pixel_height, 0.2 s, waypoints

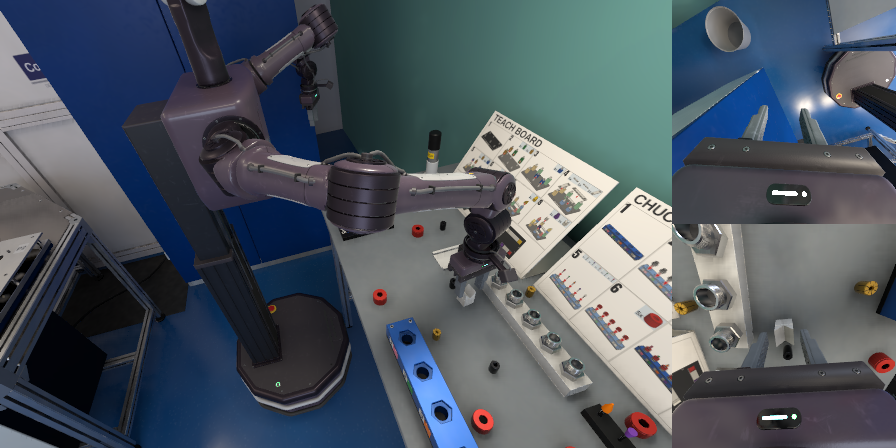R 249 650 466, 0 100 0, -93 0 -35, 46. L -158 565 1325, -1 100 0, -22 0 -98, 46. Base. Camera 707, -7 66 75, 99 11 0

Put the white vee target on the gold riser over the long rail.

R467291037500496500500 L313119142500501500500 B500499500
